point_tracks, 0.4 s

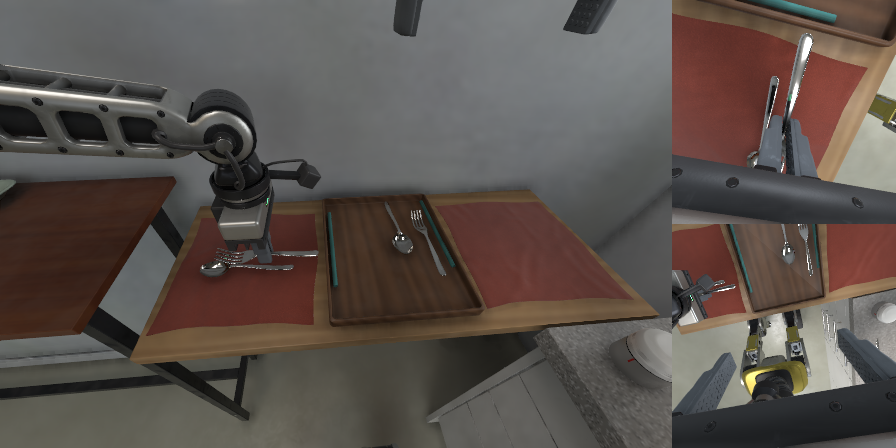R 104 -134 156, 0 71 71, 100 -6 6, 110. L -116 46 408, 1 71 71, 7 71 -70, 6. Base. Head -5 45. Camera 396, 0 -71 -71
0: (700.4, -544.1, 0.071)
1: (399.7, 8.9, 0.152)
2: (597.7, 7.8, 0.160)
10: (245.1, 193.5, 0.323)
11: (263.1, 257.8, 0.399)
12: (265.2, 245.1, 0.417)
base: (0.000, 0.000, 0.000)
head: (-0.088, 0.785)

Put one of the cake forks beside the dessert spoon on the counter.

0: (700.0, -545.2, 0.071)
1: (399.4, 8.8, 0.152)
2: (597.7, 7.6, 0.160)
10: (210.9, 194.6, 0.339)
11: (234.1, 255.9, 0.415)
12: (237.0, 244.6, 0.432)
